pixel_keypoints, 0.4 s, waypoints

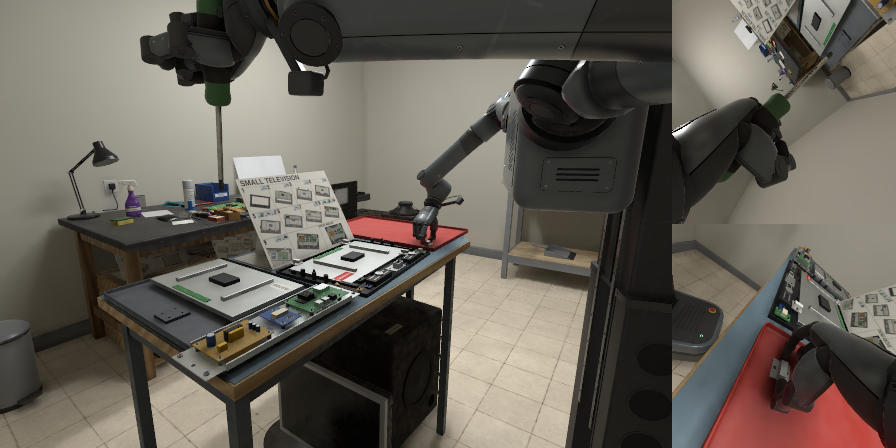R 331 72 1326, 2 98 19, -72 15 -68, 19, tips 17 22 108, 26 71 109, 6 44 72, -13 40 64. L -194 -165 370, -98 16 -8, 10 9 -99, 0, tips 23 -35 94, 25 -44 66, 6 -38 66, -13 -38 60. Base. Camera 370, -1 -98 -22

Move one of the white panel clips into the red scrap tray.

R590478500593524502585528497t500500500i499500500m500500502r500500503 L427235500306252500315262500t500499500i500499498m500501494r500500500 B500500500
